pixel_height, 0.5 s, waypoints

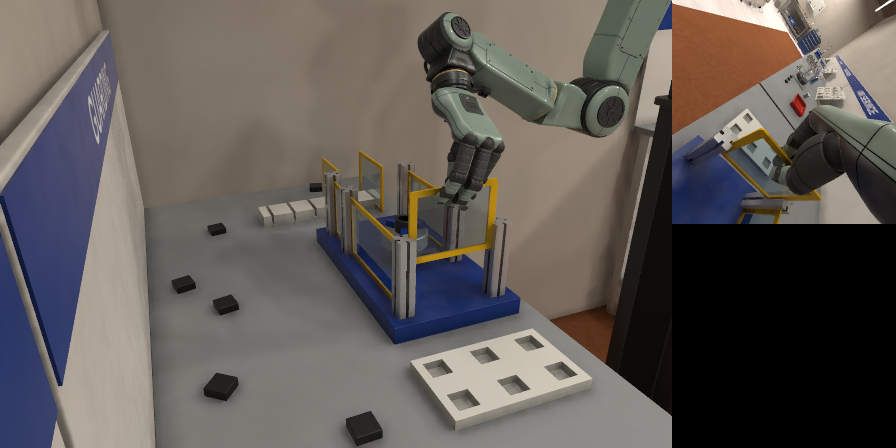R 182 307 776, -26 96 -14, 39 -3 -92, 0, tips 20 43 149, 27 61 150, 5 62 148, -16 60 146. Base. Camera 532, -1 41 91, 100 4 0

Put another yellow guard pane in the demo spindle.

R457219186500500500500t502515495i500494498m500500500r500499499 B500500500
